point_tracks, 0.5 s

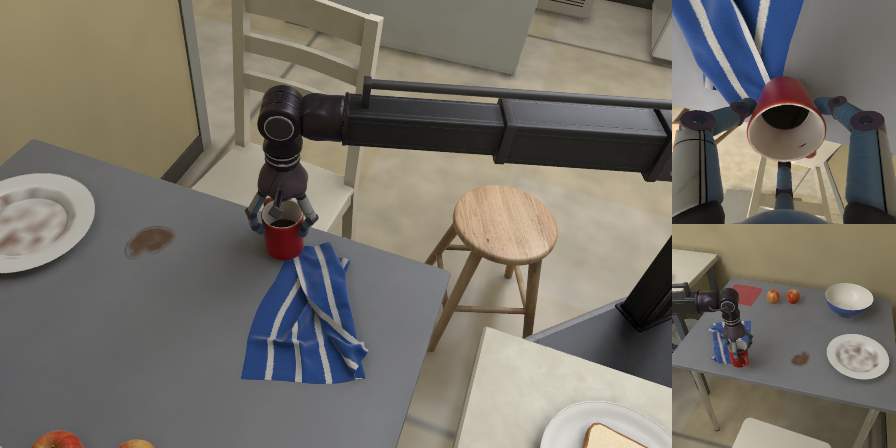R -98 -6 1104, -5 68 74, -82 -44 35, 72, tips 0 -43 146, 39 23 147, -38 22 147. Camera 897, 5 -68 -73
0: (281.9, 172.7, 1.016)
1: (302.6, 230.4, 1.088)
2: (264.1, 209.0, 1.121)
3: (0.000, -0.043, 0.146)
4: (0.039, 0.023, 0.147)
5: (-0.038, 0.022, 0.147)

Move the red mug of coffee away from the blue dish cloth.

0: (282.4, 177.0, 1.024)
1: (299.7, 232.3, 1.099)
2: (267.6, 214.3, 1.125)
3: (0.000, -0.027, 0.143)
4: (0.012, 0.013, 0.139)
5: (-0.011, 0.012, 0.139)
